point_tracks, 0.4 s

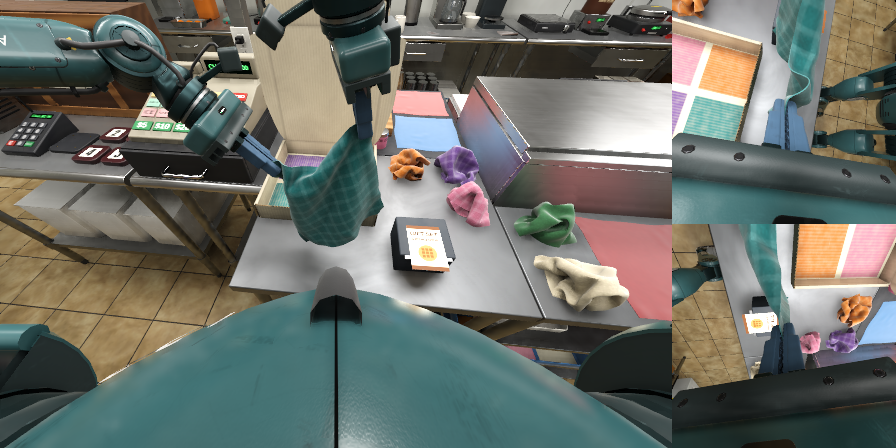R 41 -141 326, 20 50 84, -15 -84 53, 2. L -110 -100 392, 65 49 57, -7 79 -61, 2. Base. Head 0 52. Camera 496, 0 -62 -79
0: (351.9, 23.2, 0.225)
1: (364.7, 130.9, 0.320)
2: (361.3, 121.8, 0.332)
10: (204.5, 112.9, 0.323)
11: (270.6, 170.2, 0.386)
12: (273.6, 162.2, 0.399)
base: (0.000, 0.000, 0.000)
head: (0.001, 0.908)

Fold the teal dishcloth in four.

0: (371.4, 36.3, 0.224)
1: (363.5, 144.4, 0.318)
2: (361.9, 135.8, 0.329)
10: (187.3, 90.4, 0.287)
11: (252.7, 165.0, 0.361)
12: (256.4, 157.4, 0.373)
head: (-0.002, 0.906)
